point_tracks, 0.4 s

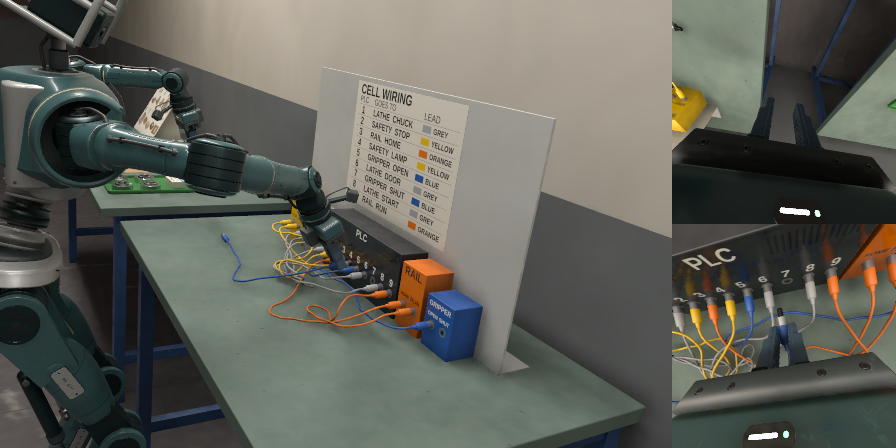R 4 83 1347, 34 79 50, 49 31 -82, 13. L -420 -224 1844, 18 89 43, -46 -31 83, 28. Base. Camera 572, 11 -95 -29
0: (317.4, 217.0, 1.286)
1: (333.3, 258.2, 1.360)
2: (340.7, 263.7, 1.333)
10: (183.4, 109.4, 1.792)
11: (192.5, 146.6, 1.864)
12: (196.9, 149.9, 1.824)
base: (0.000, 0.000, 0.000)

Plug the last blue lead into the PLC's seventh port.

0: (329.7, 235.8, 1.300)
1: (346.9, 276.9, 1.367)
2: (351.3, 280.4, 1.350)
10: (183.5, 109.5, 1.793)
11: (192.6, 146.6, 1.864)
12: (197.0, 149.9, 1.825)
